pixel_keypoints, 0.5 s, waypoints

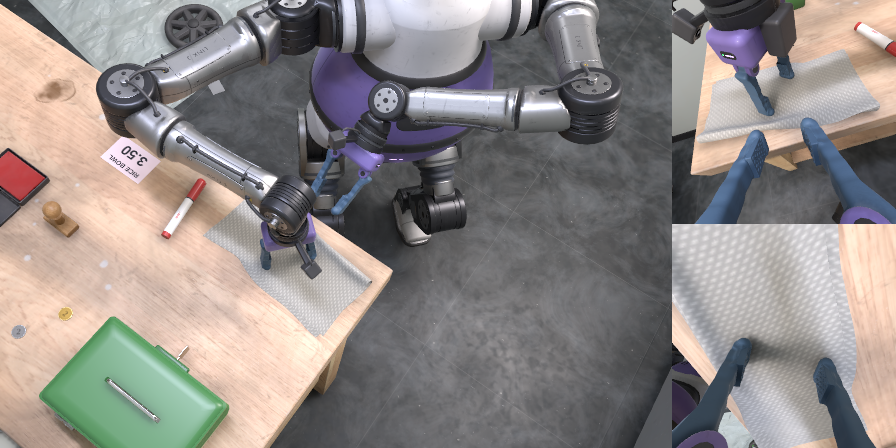R -88 58 1175, -6 43 90, -96 21 -16, 70. L -15 -47 1170, -53 79 30, -77 -60 22, 38. Camera 1108, 6 -43 -90

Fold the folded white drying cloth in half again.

R452500491473535491431548493 L524384498476449500503479499
